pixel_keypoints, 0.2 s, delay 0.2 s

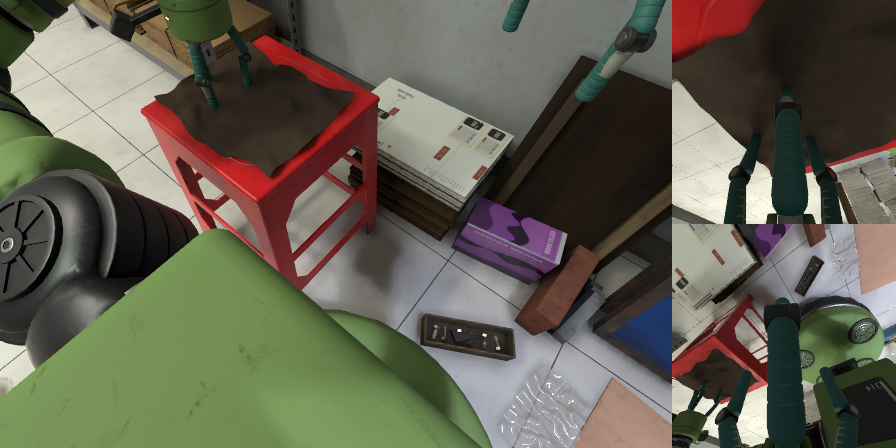R 205 -149 289, 0 51 86, 76 56 -33, 102. L -180 -220 523, 0 50 86, 76 56 -33, 66. Camera 771, 0 -51 -86

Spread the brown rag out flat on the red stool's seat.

R857071501 L361180517412322503365276522
